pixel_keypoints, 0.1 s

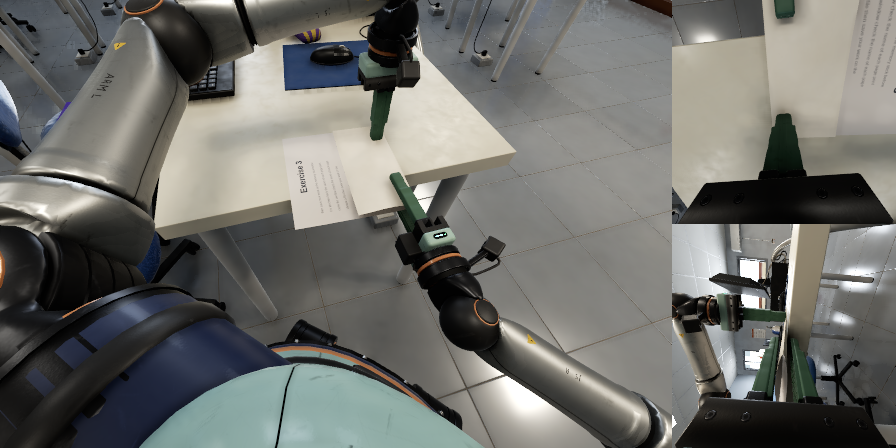R 99 -64 452, -28 -80 53, -1 56 83, 16. L 77 -174 515, -1 55 84, -97 22 -15, 0. Camera 1083, 0 -56 -83

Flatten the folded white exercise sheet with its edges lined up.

R591531502560430502556452501 L549271511532367508544363510
